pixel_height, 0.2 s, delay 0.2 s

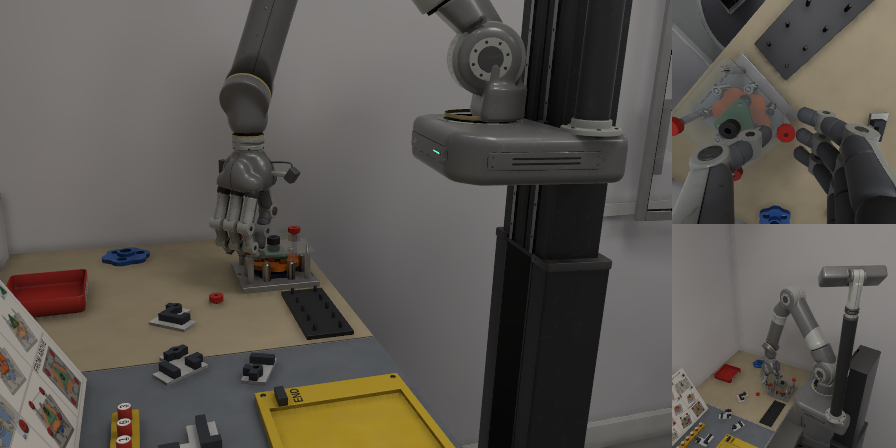R -156 371 1158, 0 100 0, -46 0 -89, 32, tips 0 -28 176, 30 26 178, 0 27 178, -30 26 178. Base. Camera 467, 0 28 96, 100 -2 0

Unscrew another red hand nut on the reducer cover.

R250241096500604500499t500500500i500500500m500500500r500500500 B500500500
